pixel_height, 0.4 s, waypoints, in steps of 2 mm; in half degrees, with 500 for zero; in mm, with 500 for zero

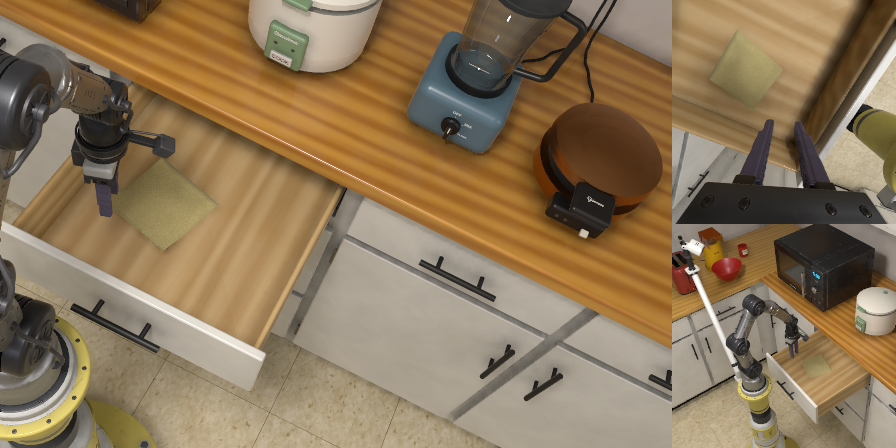R -124 982 595, 1 100 1, -7 1 -100, 30. Camera 1871, 20 84 51, 97 -23 0

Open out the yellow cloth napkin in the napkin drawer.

R115180416499483501500
